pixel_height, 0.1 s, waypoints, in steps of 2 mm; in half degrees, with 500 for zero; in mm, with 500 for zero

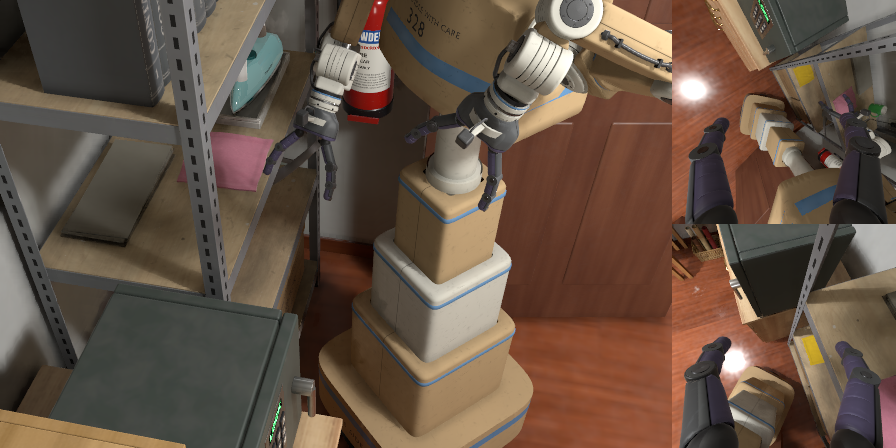R -65 1066 1194, -32 79 -53, -85 1 52, 125, tips 0 -71 146, 0 70 147. L 176 800 923, -37 91 16, -72 -39 57, 126, tips 0 75 146, 0 -74 147. Camera 2200, 1 70 71, 100 -1 0

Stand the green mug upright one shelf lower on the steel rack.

R285177558499498501490t500504500i500495500 L447167701499500499500
